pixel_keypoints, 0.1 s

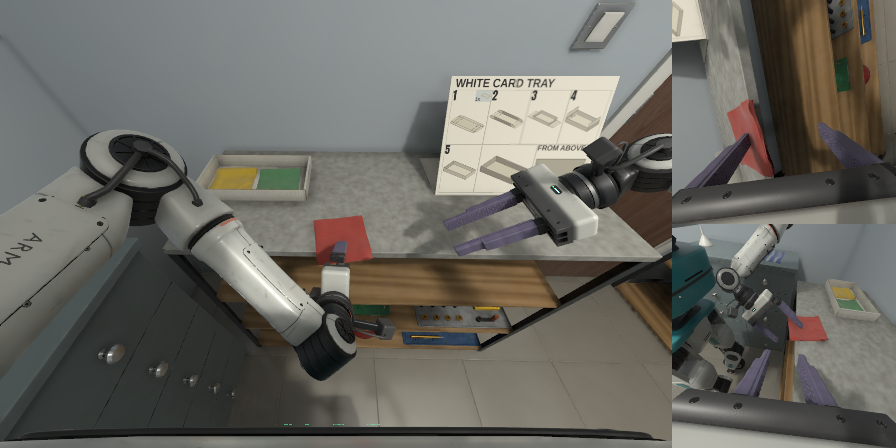R 226 22 431, -79 40 46, 1 -74 67, 50. L 11 116 552, 9 -16 98, -3 99 16, 125. Base. Head 0 49. Camera 1348, 0 -66 -75

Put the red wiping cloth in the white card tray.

R695475500626539500613496500 L494608494500613493503532497
